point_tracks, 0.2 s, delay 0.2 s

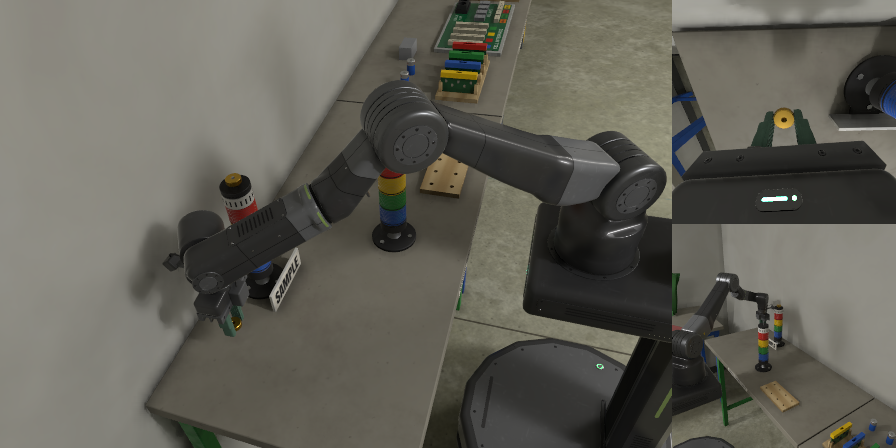R -194 186 1057, 10 72 69, 27 -68 68, 27. Base. Camera 911, -10 -72 -69
0: (217.0, 280.1, 0.975)
1: (227.4, 331.7, 1.041)
2: (237.3, 311.5, 1.073)
base: (0.000, 0.000, 0.000)

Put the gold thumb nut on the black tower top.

0: (240.2, 251.8, 0.934)
1: (253.0, 305.5, 1.002)
2: (255.5, 289.2, 1.030)
